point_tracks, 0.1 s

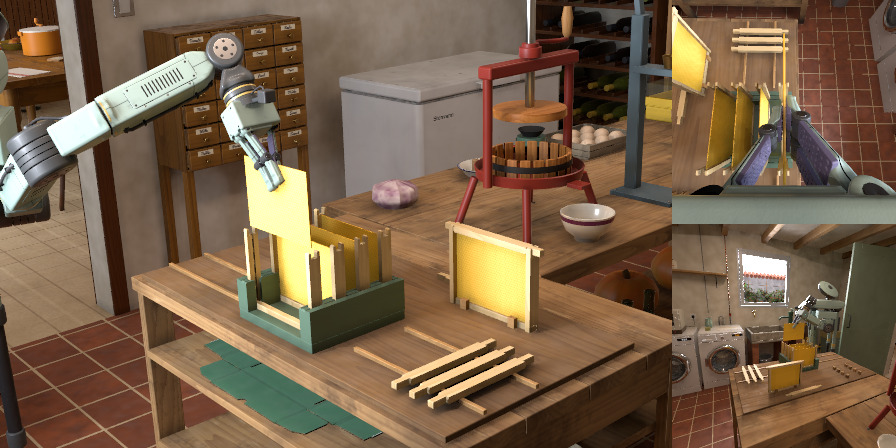R -104 -81 1719, 40 90 -19, -78 23 -58, 1. Base. Camera 1583, -5 -95 -31
0: (249.8, 117.1, 1.742)
1: (280.8, 175.8, 1.725)
2: (271.0, 178.2, 1.713)
base: (0.000, 0.000, 0.000)

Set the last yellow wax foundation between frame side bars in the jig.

0: (250.5, 119.7, 1.741)
1: (281.1, 178.8, 1.725)
2: (271.8, 181.1, 1.714)
